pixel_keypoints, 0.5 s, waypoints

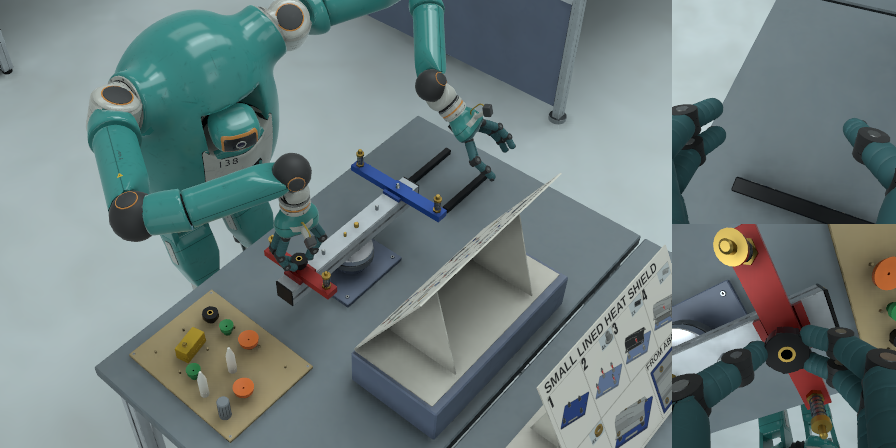R -72 68 1867, 3 69 72, -89 35 -29, 23, tips 0 -20 145, 12 20 146, -12 21 146. L 372 -148 2135, 68 69 24, -46 66 -59, 90, tips 0 54 146, 12 -53 147, -12 -53 146. Base. Camera 1560, -3 -69 -73

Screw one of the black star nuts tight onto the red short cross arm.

R458489500468555494458546507t500535480i500471486m500469486 L626347500651426499668379501t500500500i500500500m500500501 B500500500
